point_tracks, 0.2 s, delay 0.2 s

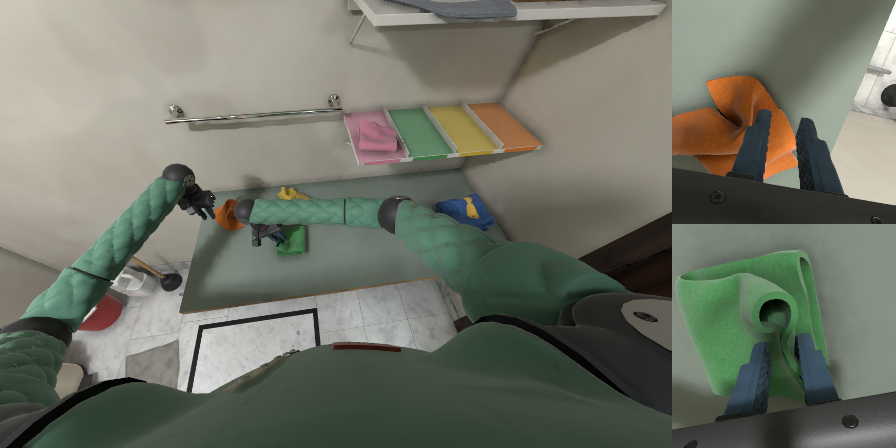R -233 62 939, 34 50 80, -92 34 18, 24. L -511 -32 898, -1 57 82, -99 12 -9, 22. Base. Head -9 54. Camera 1602, 1 -58 -82
0: (262.5, 223.5, 0.844)
1: (284.1, 236.0, 0.935)
2: (275.0, 239.4, 0.943)
10: (192.2, 194.8, 0.800)
11: (202.1, 215.7, 0.896)
12: (213.1, 214.5, 0.900)
base: (0.000, 0.000, 0.000)
head: (-0.151, 0.949)

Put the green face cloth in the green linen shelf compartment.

0: (258.2, 217.0, 0.806)
1: (277.5, 232.3, 0.903)
2: (267.3, 234.8, 0.906)
10: (192.1, 194.9, 0.800)
11: (202.0, 215.7, 0.896)
12: (213.0, 214.5, 0.900)
head: (-0.152, 0.947)
